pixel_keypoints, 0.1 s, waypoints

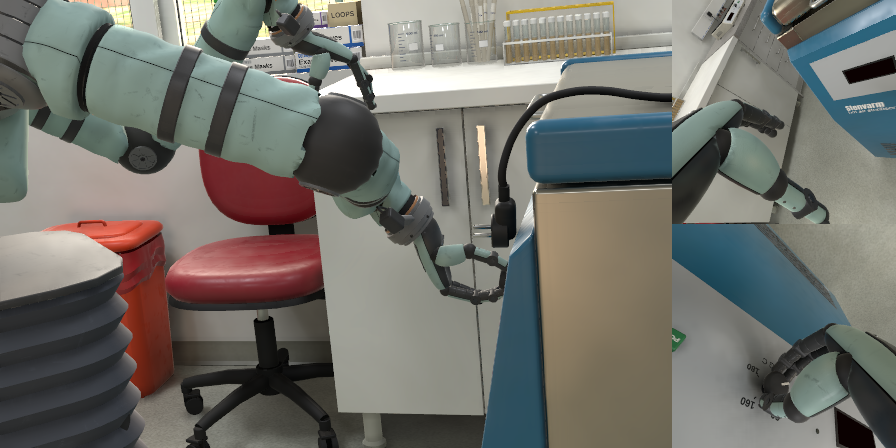R 198 66 1208, 96 15 -23, -1 85 52, 21, tips 13 21 104, 17 54 105, 3 55 105. L 5 -161 1394, 10 97 24, -87 20 -46, 81, tips 13 10 103, 18 -89 104, 3 -89 105. Camera 1147, -10 -97 -24

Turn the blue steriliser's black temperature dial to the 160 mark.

R566555500662572500662588500t501514496i499490497m500496499 L494195500471334500533318500
